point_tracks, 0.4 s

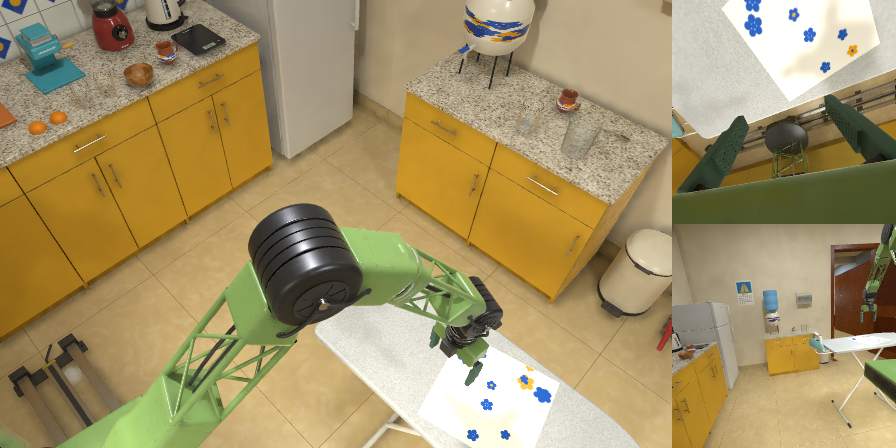R 265 314 1209, 0 64 77, 59 62 -51, 104. Base. Camera 2231, 0 -64 -77
0: (460.2, 335.1, 1.116)
1: (432.1, 340.1, 1.241)
2: (470.4, 380.8, 1.177)
base: (0.000, 0.000, 0.000)

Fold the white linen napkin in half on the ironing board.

0: (459.9, 334.5, 1.118)
1: (432.0, 339.7, 1.242)
2: (470.3, 380.2, 1.178)
base: (0.006, -0.046, -0.069)
